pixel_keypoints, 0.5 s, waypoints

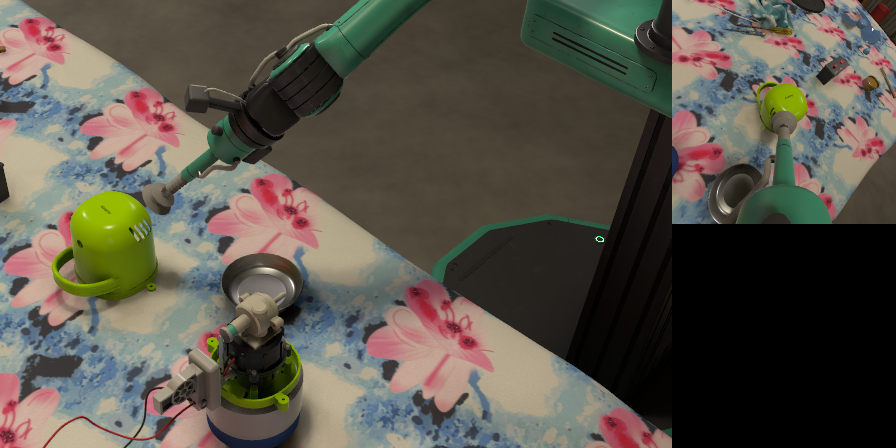R -227 -31 1248, -71 48 52, -28 -86 42, 40. Camera 976, 6 -73 -68

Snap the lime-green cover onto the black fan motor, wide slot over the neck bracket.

R367411514309491520305471507
